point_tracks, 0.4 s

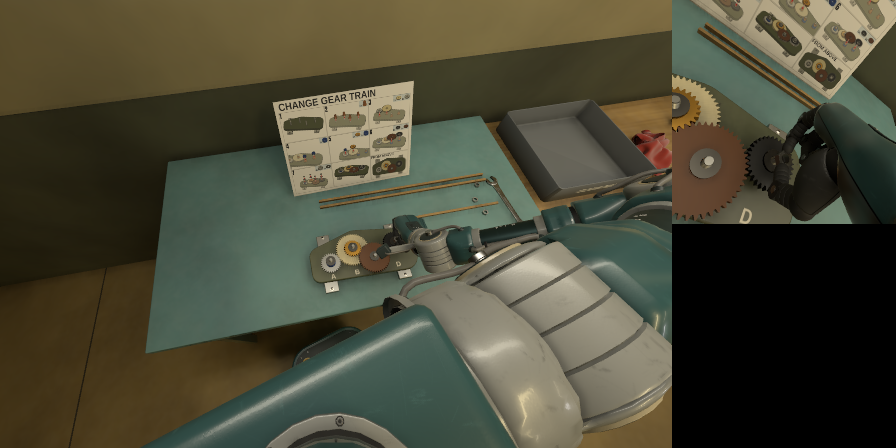R 177 47 747, -1 43 90, -11 -90 43, 5, tips 18 32 106, 19 60 108, 7 45 63, -10 43 56, -22 42 51. Base. Camera 1615, 0 -45 -90
0: (406.8, 220.9, 0.639)
1: (397.0, 243.2, 0.742)
2: (395.2, 235.2, 0.753)
3: (0.018, 0.032, 0.106)
4: (0.019, 0.060, 0.108)
5: (0.007, 0.045, 0.063)
6: (-0.010, 0.043, 0.056)
7: (-0.022, 0.042, 0.051)
base: (0.000, 0.000, 0.000)

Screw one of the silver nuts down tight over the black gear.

0: (406.8, 221.7, 0.640)
1: (396.6, 242.2, 0.745)
2: (395.3, 235.8, 0.754)
3: (0.018, 0.036, 0.105)
4: (0.019, 0.055, 0.105)
6: (-0.010, 0.044, 0.055)
